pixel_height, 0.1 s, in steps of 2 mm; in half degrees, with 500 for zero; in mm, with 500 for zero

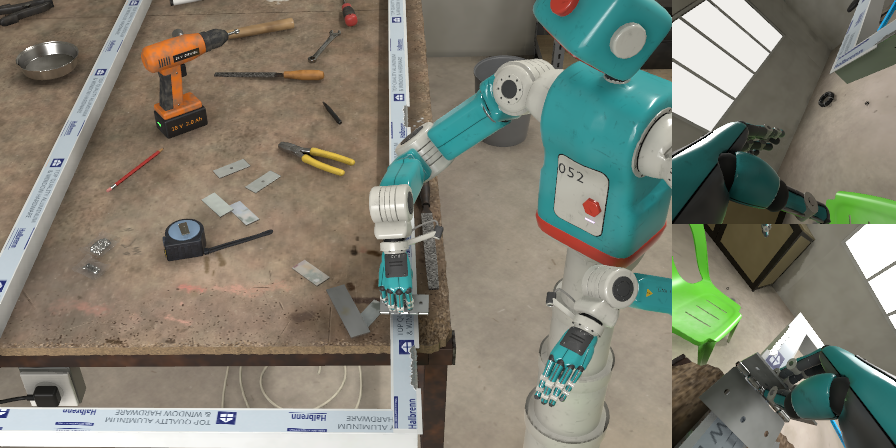R 65 1008 1039, 7 100 0, -3 0 -100, 0, tips 11 25 82, 17 32 82, 3 33 82, -8 33 80, -17 30 72. L 263 1008 867, -25 94 -24, 56 34 76, 63, tips 10 8 81, 14 -69 82, 3 -70 83, -8 -70 80, -19 -69 68. Camera 1970, -3 63 78, 100 4 0

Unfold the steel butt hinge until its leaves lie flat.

R404308477500499500500t501516493i497493497m500497498r500499500l500499500 L551384481
